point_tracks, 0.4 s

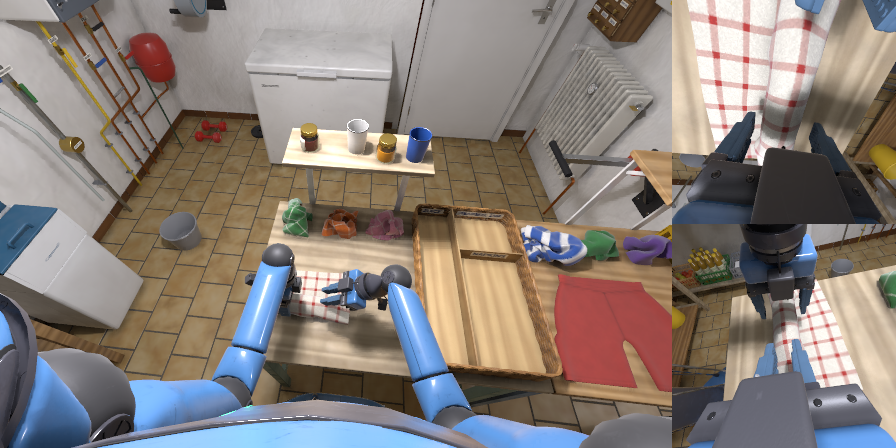R -26 205 832, -76 31 57, 10 -81 58, 23. L -145 229 890, -1 65 76, -10 76 -64, 78. Base. Head 6 54. Camera 918, 0 -58 -81
0: (360.2, 287.2, 0.764)
1: (325.1, 302.5, 0.819)
2: (326.9, 288.0, 0.844)
10: (282.6, 278.3, 0.799)
11: (284.0, 313.5, 0.859)
12: (290.8, 283.7, 0.922)
base: (0.000, 0.000, 0.000)
head: (0.100, 0.946)

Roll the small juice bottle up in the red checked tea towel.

0: (360.2, 287.3, 0.764)
1: (325.1, 302.6, 0.819)
2: (326.9, 288.1, 0.844)
10: (279.7, 292.5, 0.780)
11: (284.5, 317.4, 0.868)
12: (290.0, 284.6, 0.909)
